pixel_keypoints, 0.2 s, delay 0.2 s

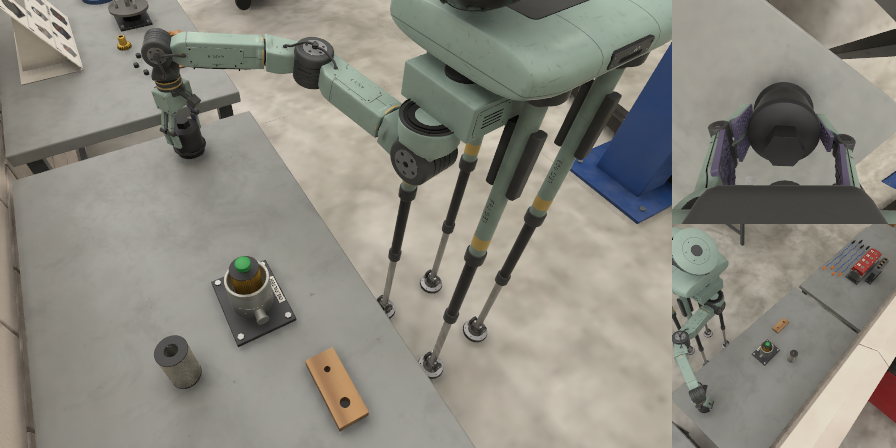R -414 -252 1225, 0 64 77, 51 -66 55, 77. Base. Camera 1688, 0 -64 -77

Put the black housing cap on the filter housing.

R336295436340371440358342441
